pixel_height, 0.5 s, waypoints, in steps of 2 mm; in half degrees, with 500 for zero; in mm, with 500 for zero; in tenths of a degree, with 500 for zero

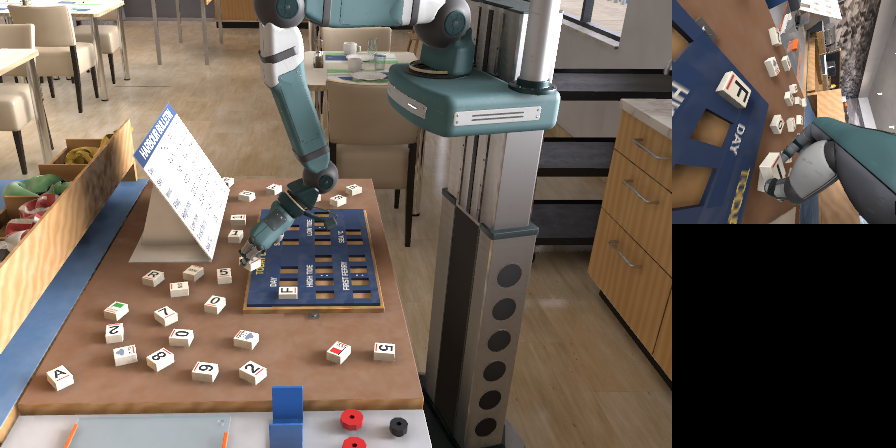R -176 677 1215, -49 82 30, -53 0 -85, 15, tips 15 24 125, 15 66 126, 7 44 68. Base. Camera 1540, 1 44 90, 100 -2 0

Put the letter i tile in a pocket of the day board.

R259269418500499498485t501506499i500495499m500500500 B500500500
